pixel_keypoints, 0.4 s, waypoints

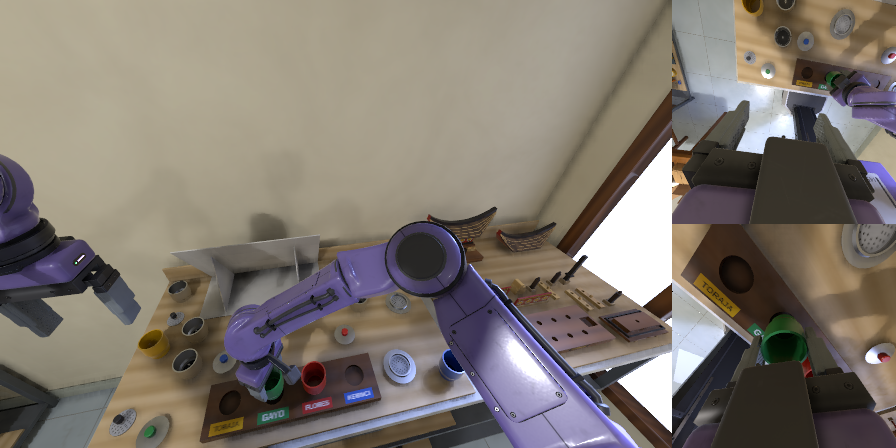R -158 366 547, 0 82 58, 32 -55 77, 58. L -356 135 335, 0 81 58, 98 -10 14, 94. Base. Camera 716, 0 -81 -58

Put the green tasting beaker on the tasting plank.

R423695504425755513440711495 L190547499 B500500500
